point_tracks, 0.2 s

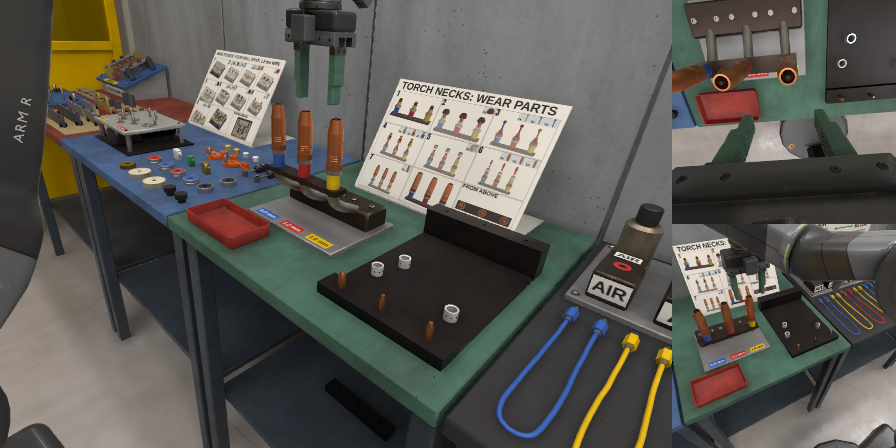R -30 -212 670, -6 89 44, 71 35 -61, 64. Base. Camera 390, 5 -89 -45
0: (319.4, 9.4, 0.617)
1: (299.5, 88.5, 0.696)
2: (335.0, 96.5, 0.644)
base: (0.000, 0.000, 0.000)

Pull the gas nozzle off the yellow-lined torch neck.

0: (319.5, 9.5, 0.617)
1: (299.5, 88.6, 0.696)
2: (335.0, 96.6, 0.645)
base: (0.033, 0.006, 0.000)
